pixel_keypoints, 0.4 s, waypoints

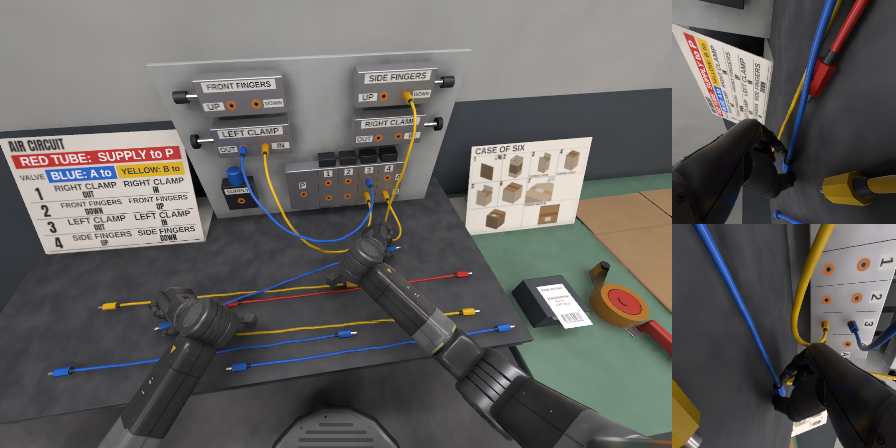R 143 66 757, 67 31 67, -25 -76 60, 11, tips 14 29 124, 15 65 125, 6 44 74, -10 40 66, -21 39 60. L -375 221 618, -67 64 37, 36 73 -58, 11, tips 13 -28 124, 15 -65 126, 6 -44 74, -10 -40 66, -22 -39 59. Base. Head 0 48. Camera 620, 0 -67 -74

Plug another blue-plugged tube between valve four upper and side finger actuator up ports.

R524516501552540505550530498t501505500i500496500m500500499r500500499l500500500 L358603502333653506332639499t503496501i500506500m500500500r500500500l500500501 B500499500
